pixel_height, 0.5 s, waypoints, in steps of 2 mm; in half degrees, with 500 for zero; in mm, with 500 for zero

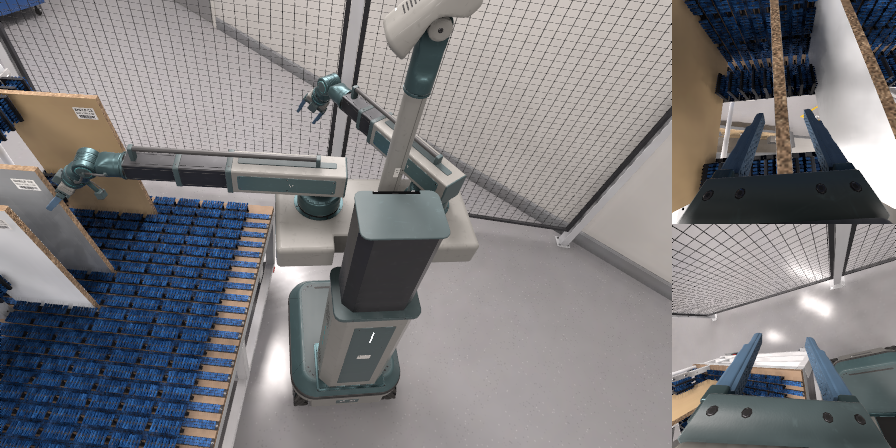R 0 1105 1389, -29 88 37, 85 42 -33, 64. L -739 1076 862, -65 76 7, -10 0 -99, 58. Camera 2076, 8 79 61, 99 -10 0

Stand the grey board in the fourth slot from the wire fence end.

R306114485 L046197498500500497447
